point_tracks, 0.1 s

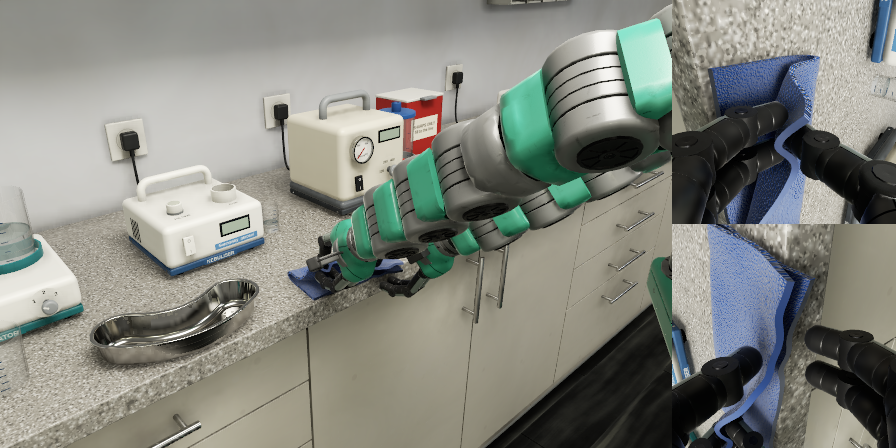R 84 82 934, -56 39 73, 50 86 -8, 24, tips 0 -21 145, 12 20 147, -12 20 146. L -16 76 897, -39 33 86, -36 -91 19, 0, tips 0 8 146, 12 -6 148, -12 -5 147. Camera 473, -2 -91 -41
0: (431.6, 245.1, 0.846)
1: (377.2, 259.3, 0.935)
2: (390.2, 281.6, 0.932)
3: (0.000, -0.021, 0.145)
4: (0.012, 0.020, 0.147)
5: (-0.012, 0.020, 0.146)
10: (355.4, 247.2, 0.794)
11: (323.0, 263.0, 0.899)
12: (327.3, 274.2, 0.896)
13: (0.000, 0.008, 0.146)
14: (0.012, -0.006, 0.148)
15: (-0.012, -0.005, 0.147)

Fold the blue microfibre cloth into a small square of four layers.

0: (431.6, 245.0, 0.846)
1: (377.2, 259.2, 0.935)
2: (390.2, 281.6, 0.932)
3: (0.000, -0.022, 0.145)
4: (0.012, 0.021, 0.146)
10: (358.0, 254.2, 0.794)
11: (325.2, 269.0, 0.899)
12: (329.5, 280.3, 0.895)
13: (0.000, -0.018, 0.132)
14: (0.012, 0.016, 0.137)
15: (-0.012, 0.013, 0.137)
